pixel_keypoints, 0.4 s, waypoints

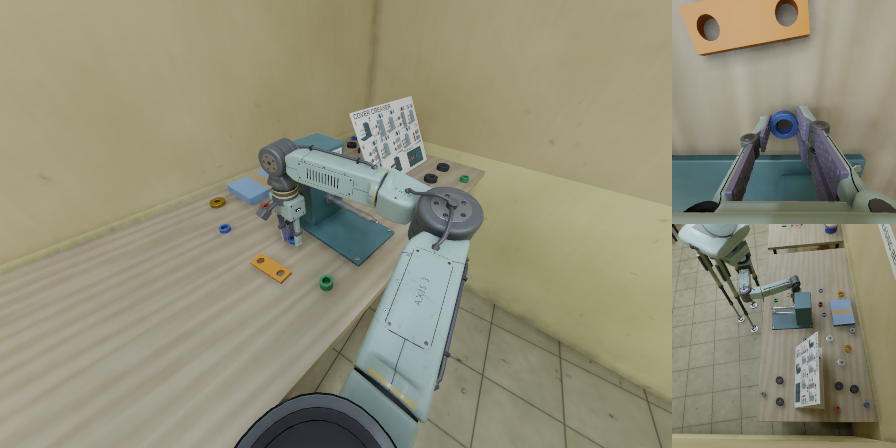R -126 38 661, 0 76 64, -73 -44 53, 32. Base. Head -12 40. Camera 478, 0 -76 -64

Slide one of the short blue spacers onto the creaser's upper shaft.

R451439419460502432451490426 B500500500
